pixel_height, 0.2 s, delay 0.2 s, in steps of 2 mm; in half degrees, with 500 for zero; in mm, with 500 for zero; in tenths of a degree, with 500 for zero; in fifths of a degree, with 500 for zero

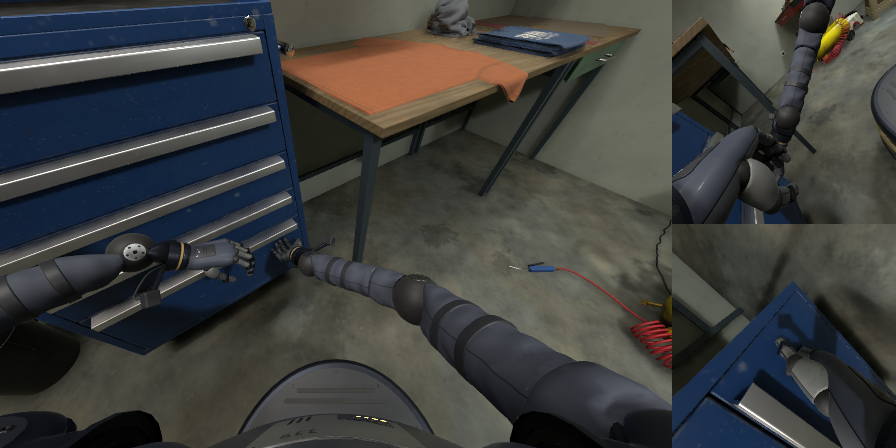R -202 627 507, -67 -18 72, -11 98 15, 0, tips 64 96 80, 24 80 104, 5 82 109, -13 77 104, -32 99 105. L -247 521 284, 18 98 9, -89 20 -41, 29, tips 15 -25 124, 21 -69 125, 4 -69 125, -12 -69 122, -27 -72 109. Base. Head 0 49. Camera 1008, 0 75 66, 100 0 0

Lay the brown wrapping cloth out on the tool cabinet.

R284239191501500501500t500500500i500500500m500502502r500500500l500500500 L239274243500500500501t500500500i500500500m500500500r500500500l500500500 B500500500 E500500
